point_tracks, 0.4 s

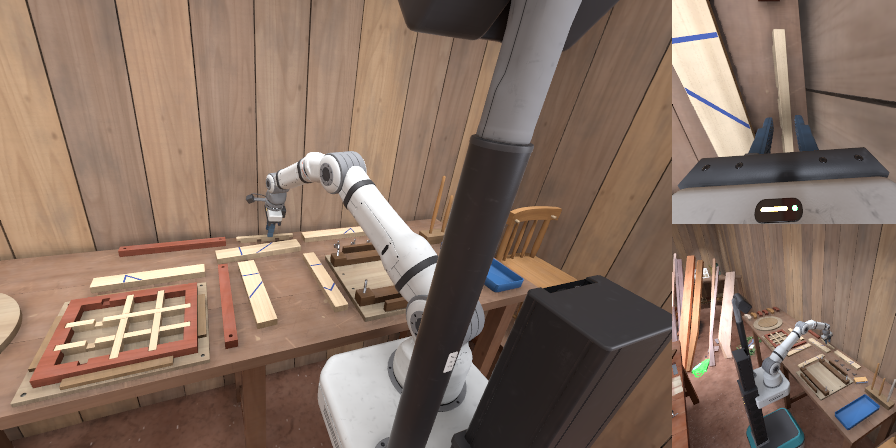R -257 25 1221, -26 75 61, -28 -66 69, 30. Base. Camera 626, 9 -90 -43
0: (273.1, 205.3, 1.147)
1: (269.5, 234.0, 1.203)
2: (267.8, 225.1, 1.238)
base: (0.000, 0.000, 0.000)

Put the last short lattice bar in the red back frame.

0: (271.8, 211.7, 1.165)
1: (268.3, 239.6, 1.221)
2: (266.6, 230.7, 1.256)
